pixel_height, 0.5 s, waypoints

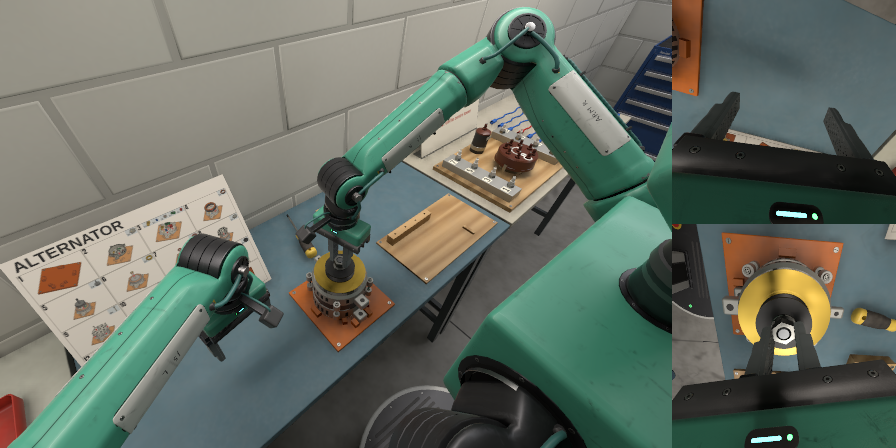R 14 546 434, 0 100 -1, -81 0 58, 23. L -166 555 266, 0 100 -1, -66 -1 -75, 96. Base. Camera 700, 1 71 70, 100 -1 0

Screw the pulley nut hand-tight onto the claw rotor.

R339258154500499500513 L243331145 B500500500
